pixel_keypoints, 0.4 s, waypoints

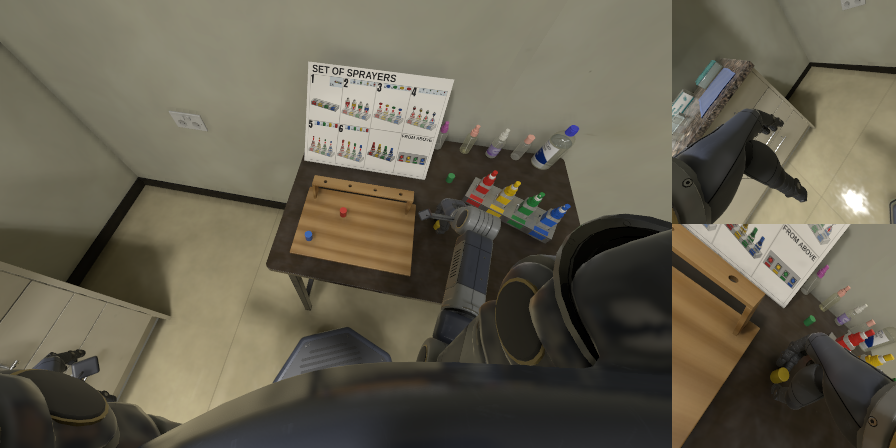R 310 1 816, 0 48 88, 21 -86 47, 27, tips 15 25 124, 24 68 126, 6 67 126, -10 40 66, -21 39 59. L -452 285 504, 0 47 88, 79 54 -29, 96, tips 15 12 123, 21 -106 124, 4 -106 125, -13 -107 122, -28 -104 102. Base. Camera 743, 0 -47 -88

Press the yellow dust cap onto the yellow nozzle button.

R617466500601505506602493495t501516496i499489497m500489497r500500499l500501499 B500500500
